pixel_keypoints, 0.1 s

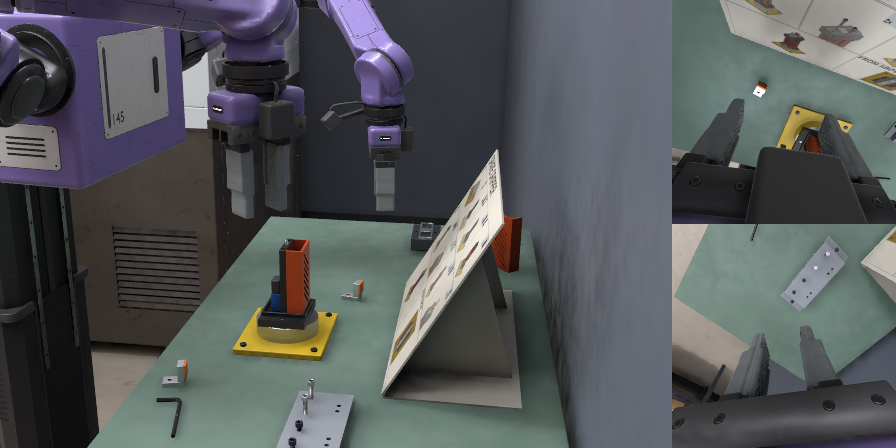R -84 -25 913, 0 95 31, 76 -20 62, 34. L 80 -47 1386, 2 95 31, -1 31 -95, 80. Base. Camera 593, 0 -95 -31

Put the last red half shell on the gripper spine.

R420302500403472500443458500 L565339539572452541560430537 B500500500
